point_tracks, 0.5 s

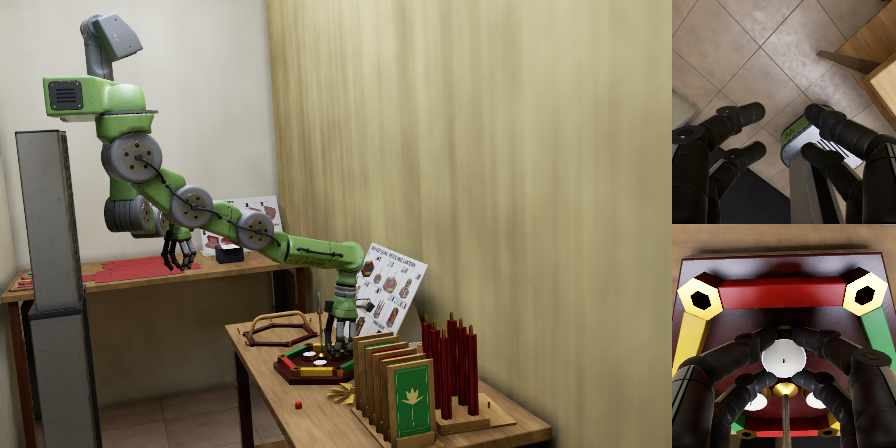R 6 343 1832, -12 99 7, 38 11 -92, 11, tips 19 -13 146, 18 15 146, -18 14 146, -18 -13 146. L -542 145 2333, 5 99 14, 89 2 -46, 30, tips 18 23 147, 18 -23 147, -18 -23 147, -18 23 147. Base. Camera 642, -6 -99 -14
0: (342.5, 305.5, 1.824)
1: (334.9, 347.1, 1.846)
2: (339.3, 350.3, 1.817)
3: (0.019, -0.013, 0.146)
4: (0.018, 0.015, 0.146)
5: (-0.018, 0.014, 0.146)
6: (-0.018, -0.013, 0.146)
10: (176.1, 230.7, 2.316)
11: (184.6, 265.1, 2.321)
12: (173.4, 264.5, 2.344)
13: (0.018, 0.023, 0.147)
14: (0.018, -0.023, 0.147)
15: (-0.018, -0.023, 0.147)
16: (-0.018, 0.023, 0.147)
base: (0.000, 0.000, 0.000)

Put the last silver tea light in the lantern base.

0: (339.2, 307.4, 1.821)
1: (336.5, 349.4, 1.843)
2: (339.3, 351.5, 1.824)
3: (0.018, -0.006, 0.143)
4: (0.020, 0.004, 0.142)
5: (-0.016, 0.003, 0.141)
6: (-0.016, -0.003, 0.142)
10: (176.0, 230.7, 2.316)
11: (184.6, 265.1, 2.321)
12: (173.3, 264.5, 2.344)
14: (0.018, -0.023, 0.146)
15: (-0.018, -0.023, 0.146)
16: (-0.018, 0.023, 0.146)
